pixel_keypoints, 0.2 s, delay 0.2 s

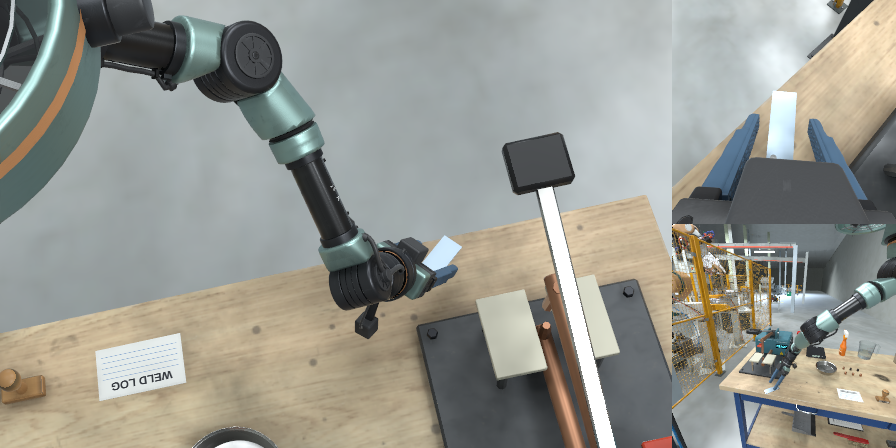R 138 51 1383, 45 -8 89, 77 54 -33, 53. Camera 1318, -10 -42 -90

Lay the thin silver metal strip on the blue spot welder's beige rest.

R562567503576531502614569504
